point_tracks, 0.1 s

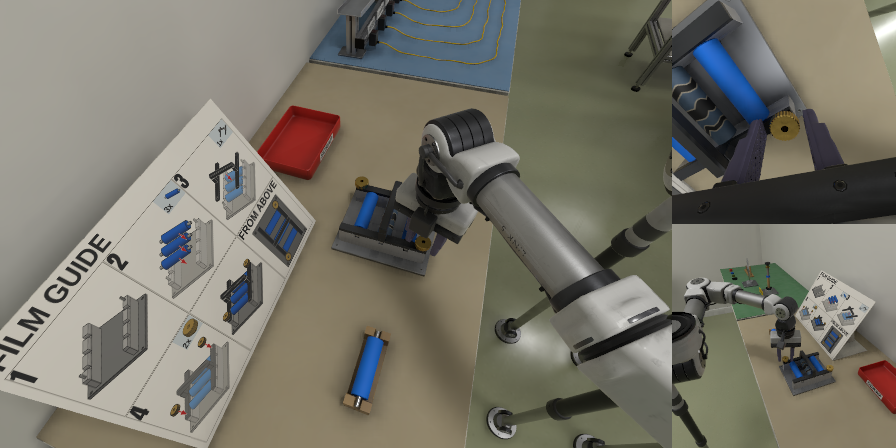R 151 29 583, 4 56 82, 78 49 -38, 37. Base. Camera 576, -4 -56 -82
0: (436.9, 196.2, 0.484)
1: (408.1, 231.6, 0.594)
2: (437.4, 248.6, 0.572)
base: (0.000, 0.000, 0.000)

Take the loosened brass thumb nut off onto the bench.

0: (436.9, 196.1, 0.484)
1: (413.4, 227.6, 0.598)
2: (432.1, 252.9, 0.568)
